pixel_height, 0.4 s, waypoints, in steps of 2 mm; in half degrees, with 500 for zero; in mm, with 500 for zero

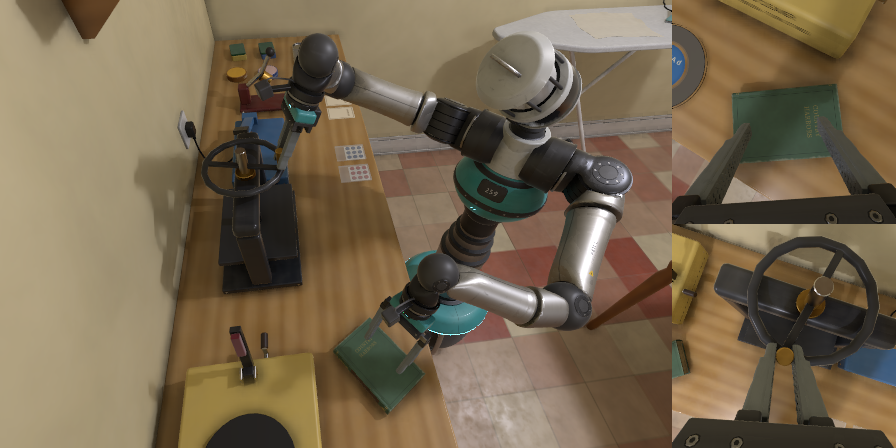R -113 524 575, -37 92 -14, -35 0 94, 18. L 109 748 245, -31 91 -28, -66 1 75, 80. Camera 1635, 1 79 61, 100 -1 0

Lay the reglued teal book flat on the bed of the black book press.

R277158555500500501497 L375363421500500500500
